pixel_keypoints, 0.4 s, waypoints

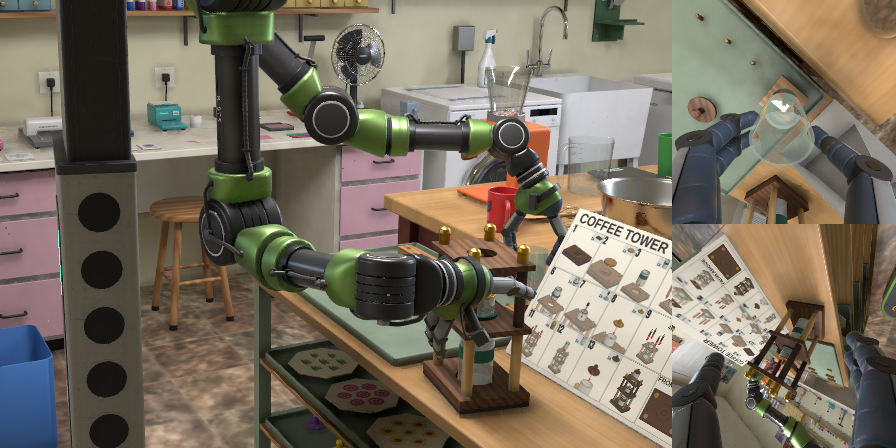R 204 134 1371, 38 42 83, -85 52 12, 126, tips 0 -75 146, 12 74 147, -12 74 147. L 386 63 1910, -2 96 27, 88 15 -45, 51, tips 0 34 145, 12 -34 147, -12 -35 147. Base. Camera 725, 2 -96 -27

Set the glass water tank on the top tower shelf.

R620593500688601500599679500 L670379471679476471652468472t500485497i500513498m500514497
